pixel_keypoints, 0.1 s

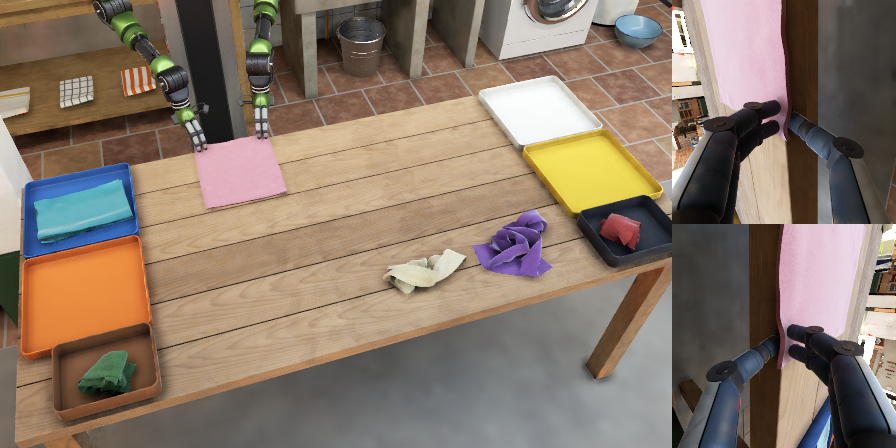R -454 -257 2099, 43 90 1, 33 -15 -93, 5, tips 0 -11 147, 12 11 147, -12 11 147. L -250 -305 2143, 4 100 -7, -2 7 100, 5, tips 0 10 145, 12 -12 147, -12 -11 147. Base. Camera 1393, 0 -67 -74

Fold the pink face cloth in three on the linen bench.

R349336500364385498365384502t500508499i500494500m500494500 L425315500427367498426366503t500495500i500507499m500506499 B500500500
